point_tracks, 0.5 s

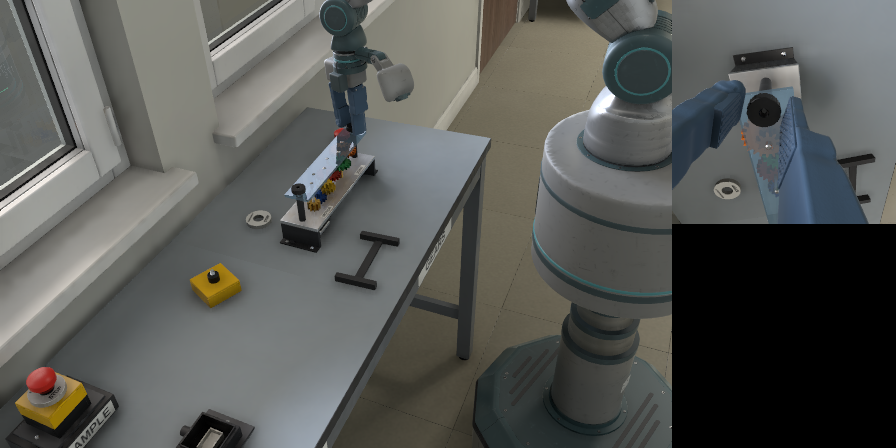R 46 -207 1449, 12 82 56, 64 36 -68, 34. Base. Camera 858, -8 -79 -61
0: (350.3, 73.5, 1.383)
1: (348.4, 123.1, 1.468)
2: (364.9, 129.8, 1.431)
base: (0.000, 0.000, 0.000)

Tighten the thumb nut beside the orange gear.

0: (350.3, 72.8, 1.387)
1: (347.3, 125.9, 1.460)
2: (369.2, 119.9, 1.465)
